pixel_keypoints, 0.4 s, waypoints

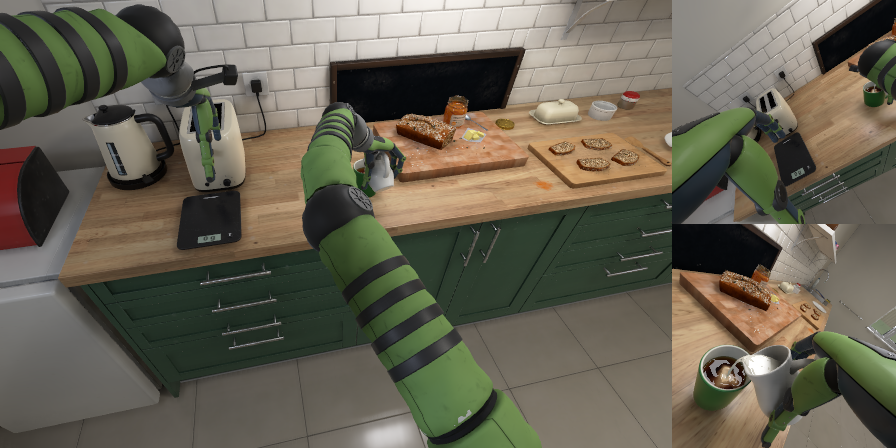R 120 -129 1002, 12 70 71, 88 -40 25, 76, tips 14 -8 145, 24 84 144, 6 84 145. L -229 -129 658, 0 72 70, 21 68 -70, 118, tips 15 27 141, 23 -110 144, 6 -110 144. Camera 723, 0 -71 -70

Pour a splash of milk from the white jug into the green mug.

R539373500529437500554422497t502532504i498475495m500486496 L358299500374427500377366500
